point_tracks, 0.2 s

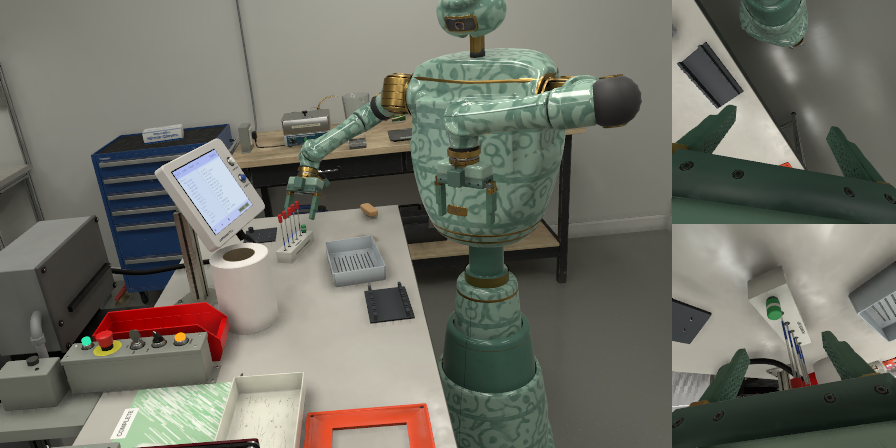R -118 -30 1915, -19 97 -17, 85 7 -53, 88. L 286 -21 1315, 11 92 37, 74 18 -65, 110. Base. Camera 769, -11 -92 -37
0: (305.7, 178.2, 1.936)
1: (284.8, 212.8, 1.943)
2: (312.3, 214.8, 1.887)
10: (463.3, 161.0, 1.270)
11: (491.5, 218.4, 1.273)
12: (439.7, 208.6, 1.357)
base: (0.000, 0.000, 0.000)

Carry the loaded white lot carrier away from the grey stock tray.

0: (306.3, 187.1, 1.957)
1: (284.5, 220.7, 1.946)
2: (314.0, 222.1, 1.900)
10: (463.1, 161.1, 1.271)
11: (491.4, 218.4, 1.273)
12: (439.6, 208.6, 1.358)
